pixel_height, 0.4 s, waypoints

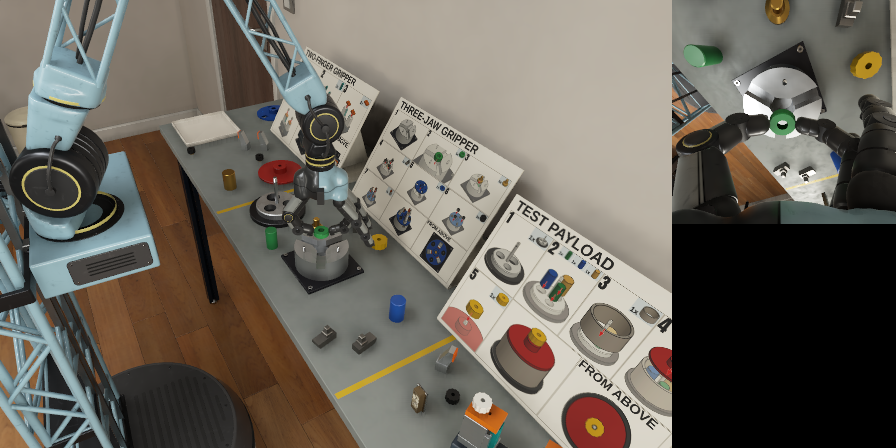R -28 687 865, 1 100 -1, 100 -1 2, 30, tips 0 -30 158, 30 103 172, 0 24 160, -30 104 172. Camera 784, 0 61 79, 100 0 0

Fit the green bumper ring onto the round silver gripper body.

R321240072500500500485t500503499i500500500m500496498r500500500
